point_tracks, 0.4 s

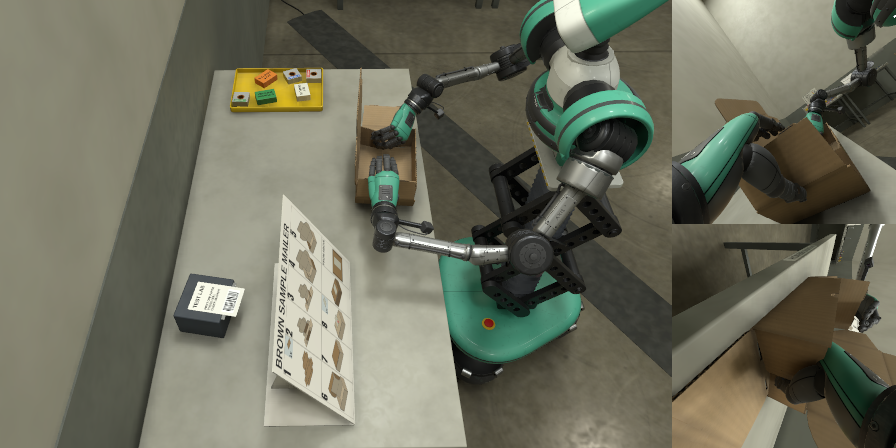R 129 -245 1727, -80 33 50, 0 83 -55, 0, tips 17 42 123, 22 55 126, 5 51 125, -12 47 121, -27 49 109. L 139 -114 1507, 4 -21 98, -3 98 21, 94, tips 15 8 123, 21 -101 126, 4 -102 125, -13 -103 121, -27 -101 104. Base. Camera 1208, 0 -63 -77
0: (412.3, 124.8, 1.667)
1: (377.6, 138.9, 1.733)
2: (377.9, 144.0, 1.722)
3: (0.017, 0.042, 0.123)
4: (0.022, 0.055, 0.126)
5: (0.005, 0.051, 0.125)
6: (-0.012, 0.047, 0.121)
7: (-0.027, 0.049, 0.109)
10: (390.4, 186.4, 1.390)
11: (387.0, 201.1, 1.519)
12: (389.2, 158.0, 1.495)
13: (0.015, 0.008, 0.123)
14: (0.021, -0.101, 0.126)
15: (0.004, -0.102, 0.125)
16: (-0.013, -0.103, 0.121)
17: (-0.027, -0.101, 0.104)
base: (0.000, 0.000, 0.000)

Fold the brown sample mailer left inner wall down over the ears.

0: (412.1, 126.8, 1.675)
1: (377.5, 140.8, 1.740)
2: (377.8, 145.9, 1.729)
3: (0.020, 0.079, 0.100)
4: (0.019, 0.031, 0.114)
5: (0.005, 0.038, 0.118)
6: (-0.011, 0.042, 0.119)
10: (389.4, 180.8, 1.412)
11: (387.1, 189.8, 1.544)
12: (390.0, 149.1, 1.508)
13: (0.016, 0.004, 0.124)
14: (0.021, -0.102, 0.126)
